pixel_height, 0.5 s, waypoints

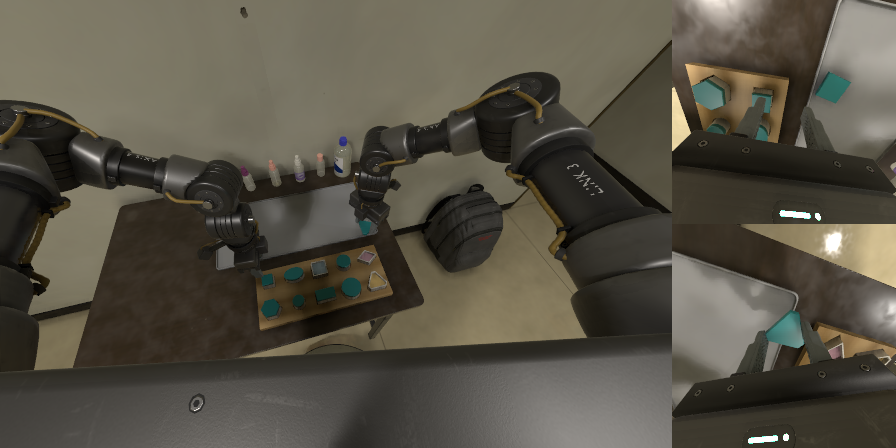R 92 629 420, 0 100 0, 71 0 -70, 47. L -213 608 277, 0 100 0, -19 0 98, 51. Base. Camera 690, 0 83 56, 100 0 0

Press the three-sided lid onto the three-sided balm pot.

R373257076499542500490 L236219061500544500500 B500500500
